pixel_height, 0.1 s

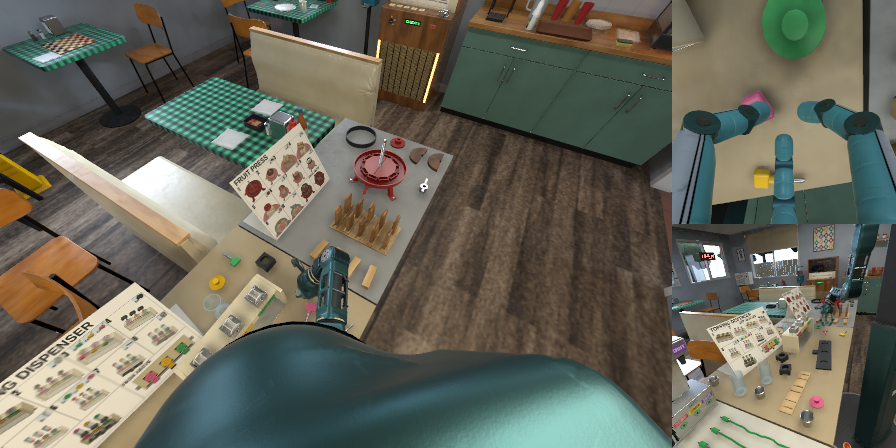R -71 867 308, 0 100 0, 97 0 22, 30, tips 0 -24 153, 20 12 153, -20 12 153. Base. Head -25 55. Camera 923, 0 82 57, 100 0 0

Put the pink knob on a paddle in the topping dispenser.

R311298056500501500508t500494500i505503500m495503500 B500500500
